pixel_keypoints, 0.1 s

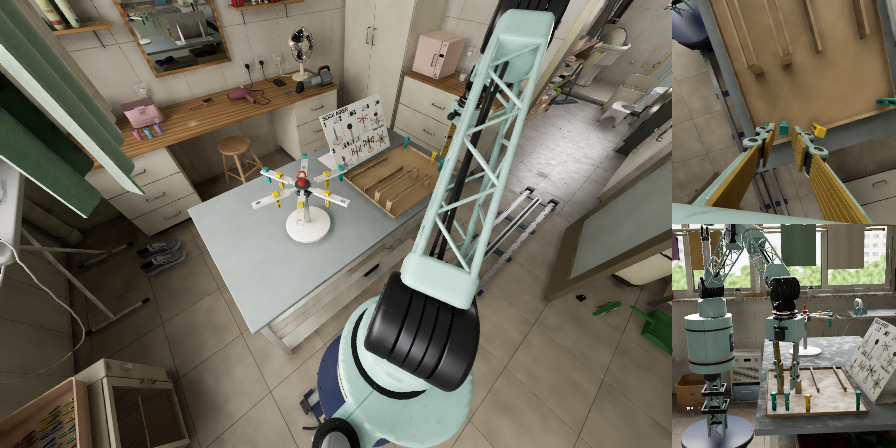R 569 -364 1148, 0 61 79, -23 -77 60, 34. Base. Camera 1643, 0 -61 -79

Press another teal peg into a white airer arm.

R619360500612397501606388501 B500500500
